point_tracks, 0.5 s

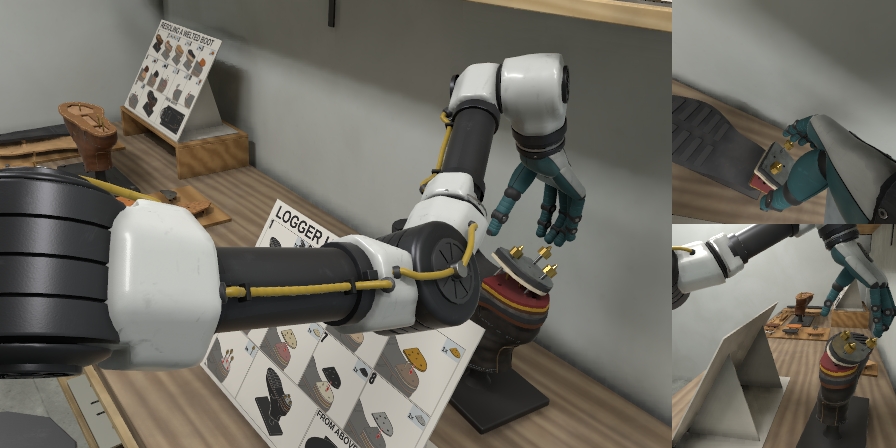R 262 7 864, -29 88 37, 85 6 53, 89, tips 15 -5 124, 21 99 126, 4 99 125, -12 100 122, -27 97 106. Base. Camera 658, 4 -90 -44
0: (556.3, 149.7, 0.819)
1: (492.6, 226.0, 0.835)
2: (545.9, 230.1, 0.893)
3: (0.015, -0.005, 0.124)
4: (0.021, 0.099, 0.126)
5: (0.004, 0.099, 0.125)
6: (-0.012, 0.100, 0.122)
7: (-0.027, 0.097, 0.106)
base: (0.000, 0.000, 0.000)

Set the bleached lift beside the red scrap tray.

0: (587.1, 176.8, 0.819)
1: (508.4, 238.2, 0.834)
2: (561.7, 258.7, 0.885)
6: (-0.012, 0.099, 0.121)
7: (-0.027, 0.099, 0.105)
base: (0.000, 0.000, 0.001)
